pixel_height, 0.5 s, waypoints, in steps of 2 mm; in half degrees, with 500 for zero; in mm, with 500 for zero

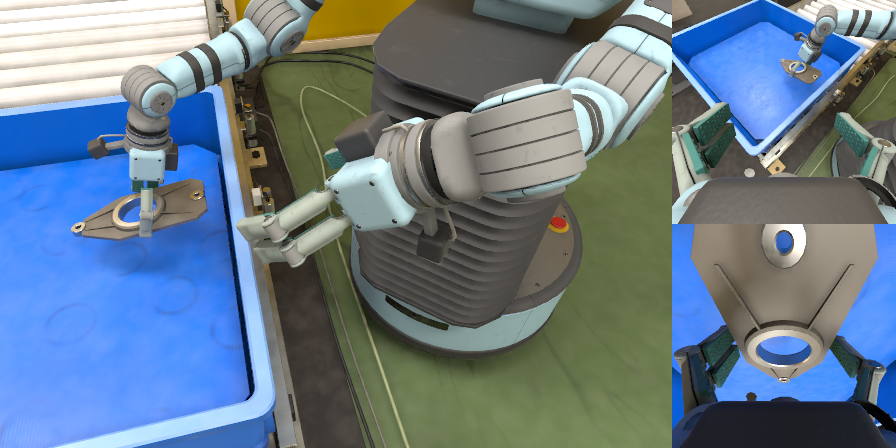R -329 614 605, -25 96 -12, 28 -5 -96, 112. L -36 326 341, -68 61 41, 51 0 86, 120. Camera 1011, 1 73 68, 100 -1 0

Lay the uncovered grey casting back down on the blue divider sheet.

R154225167501492513472 L294196343
